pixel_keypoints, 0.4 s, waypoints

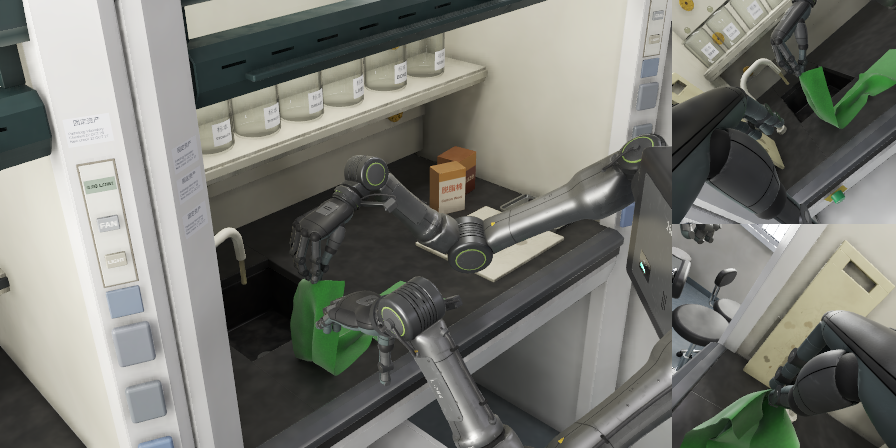R -45 107 1648, -20 95 26, -69 5 -72, 0, tips 18 45 150, 24 60 149, 4 59 150, -15 58 145, -33 60 130. L 48 216 1360, -9 76 65, 51 59 -62, 114, tips 18 13 147, 25 -124 148, 5 -125 149, -15 -125 145, -33 -123 122. Camera 1117, -5 -88 -47

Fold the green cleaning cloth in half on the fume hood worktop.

R509433509505513513500515513t501520494i500494497m501496498l500501499 L535612500548725500507646500i500500500
